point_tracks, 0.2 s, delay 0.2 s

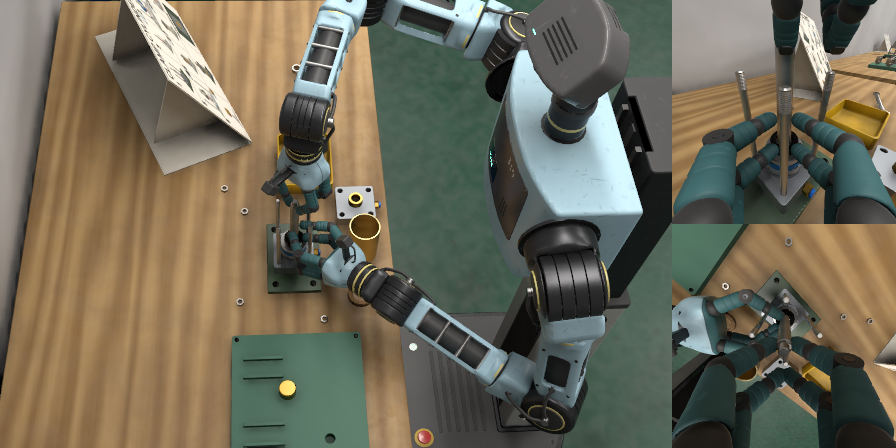R -58 -44 1521, -5 54 84, -75 -57 32, 9, tips 19 -12 130, 19 13 131, -19 5 130, -19 -5 130. L -62 26 1583, -75 -47 47, 66 -62 43, 13, tips 18 15 131, 19 -15 131, -19 -13 130, -19 15 131. Base. Camera 1447, 5 -54 -84
0: (302.6, 155.9, 1.420)
1: (307.6, 202.2, 1.517)
2: (295.3, 192.9, 1.526)
3: (0.019, -0.012, 0.130)
4: (0.019, 0.013, 0.131)
5: (-0.019, 0.005, 0.130)
6: (-0.019, -0.005, 0.130)
10: (350.7, 270.2, 1.527)
11: (306.8, 231.5, 1.590)
12: (294.3, 243.0, 1.576)
13: (0.018, 0.015, 0.131)
14: (0.019, -0.015, 0.131)
15: (-0.019, -0.013, 0.130)
16: (-0.019, 0.015, 0.131)
base: (0.000, 0.000, 0.000)

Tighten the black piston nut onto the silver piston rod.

0: (291.2, 152.5, 1.421)
1: (296.1, 192.6, 1.525)
2: (285.2, 195.8, 1.520)
3: (0.019, 0.013, 0.116)
4: (0.021, -0.027, 0.101)
5: (-0.019, -0.031, 0.100)
6: (-0.019, 0.031, 0.100)
10: (347.9, 268.4, 1.530)
11: (304.4, 229.4, 1.593)
12: (291.6, 241.0, 1.579)
15: (-0.019, -0.015, 0.132)
16: (-0.019, 0.010, 0.129)
